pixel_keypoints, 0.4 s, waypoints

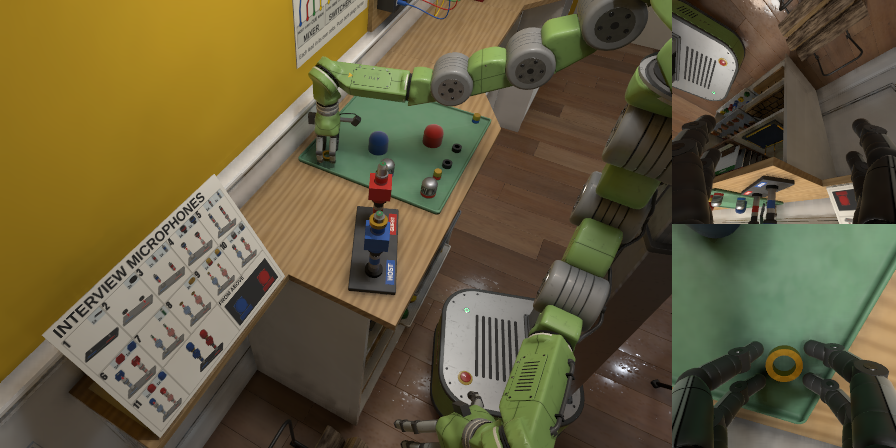R -22 -207 1395, 0 65 76, -11 75 -65, 38, tips 19 -27 146, 18 27 147, -18 27 147, -18 -27 147. L 189 354 865, -18 21 96, -94 26 -23, 126, tips 18 74 147, 18 -74 147, -18 -74 147, -18 74 147. Base. Camera 946, 0 -65 -76

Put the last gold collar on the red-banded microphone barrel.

R491343501i500500500m500500500r500500500 L632812500 B500500500
